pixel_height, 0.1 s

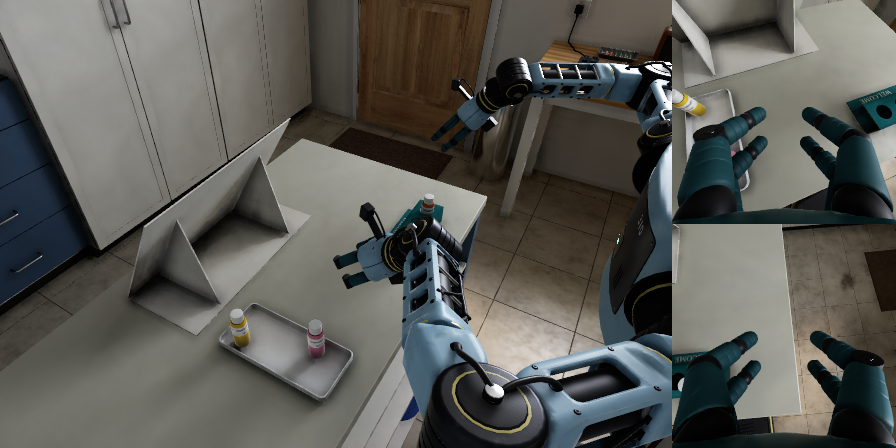R 274 600 1042, -47 82 34, 59 0 81, 54, tips 19 -35 131, 19 35 131, -19 35 131, -19 -35 131. L 30 607 606, -45 69 57, 78 -1 62, 37, tips 19 26 131, 19 -27 131, -19 -27 131, -19 27 131. Base. Camera 757, -1 65 76, 100 1 0

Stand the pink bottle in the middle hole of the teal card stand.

R446135157500500500501t500500500i500500500m500500500r500500500 L338282148499489500501t500500500i500500500m500500500r500500500 B500500500
